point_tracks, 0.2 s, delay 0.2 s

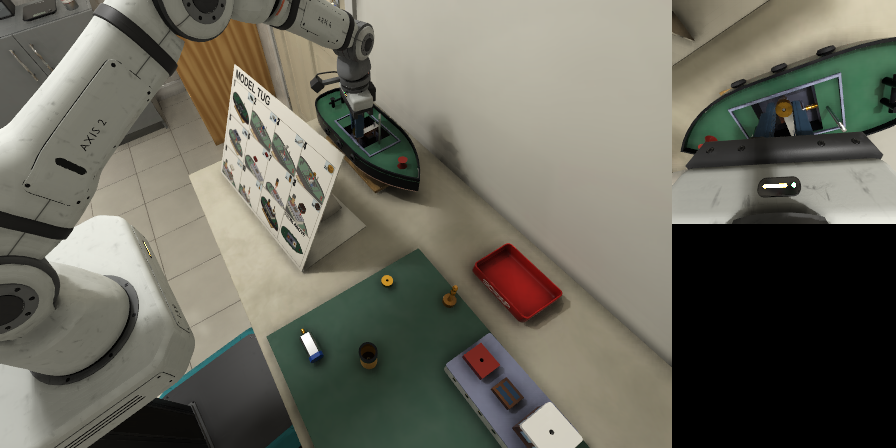R 55 -246 857, 9 57 82, -29 -77 57, 24. Base. Camera 675, -10 -56 -82
0: (354.2, 85.2, 0.759)
1: (359.1, 132.6, 0.844)
2: (353.6, 122.3, 0.869)
base: (0.000, 0.000, 0.000)

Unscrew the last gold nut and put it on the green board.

0: (354.6, 85.6, 0.759)
1: (363.0, 128.8, 0.852)
2: (350.7, 126.4, 0.862)
